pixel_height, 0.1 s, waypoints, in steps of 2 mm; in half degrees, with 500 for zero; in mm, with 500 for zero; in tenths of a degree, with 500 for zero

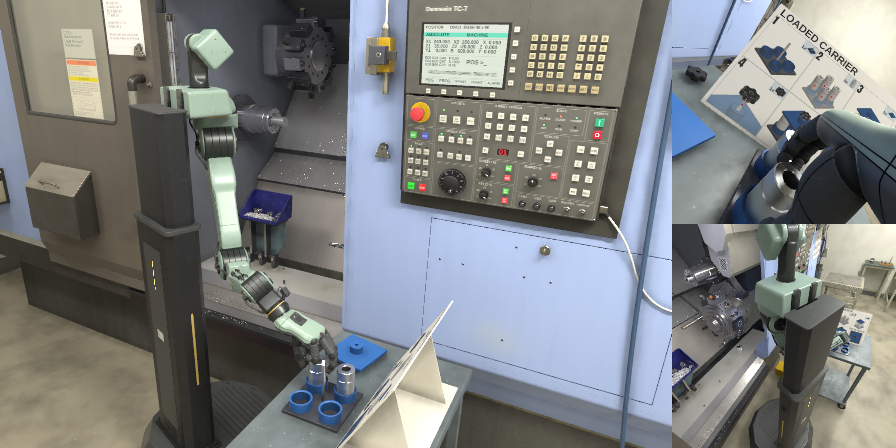R -37 822 1161, 20 98 -9, 86 -22 -45, 66, tips 19 13 148, 30 98 150, 8 98 150, -13 49 79. Base. Camera 1688, 1 34 94, 100 -2 0

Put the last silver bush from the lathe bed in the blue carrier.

R316353448500500500501t500500500i500500500m500500500r500500500 B500500499
